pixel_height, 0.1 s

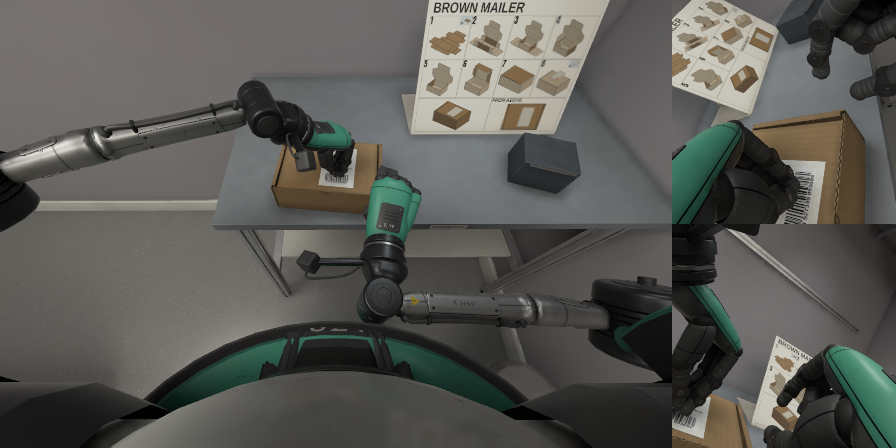R 78 370 292, 9 61 79, 21 -79 58, 10, tips 15 29 125, 15 65 125, 7 43 74, -10 40 66, -21 40 59. L 3 419 371, 8 100 5, -87 9 -49, 0, tips 14 -44 123, 21 -52 126, 4 -49 125, -12 -51 122, -28 -53 109. Base. Head 0 57. Camera 514, 0 87 50, 100 0 0

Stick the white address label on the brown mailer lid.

R377186144500500500499t500500499i500500500m500500500r500500499l500500500 L336177088t502489496i499509497m500503499l501499500 B500500500
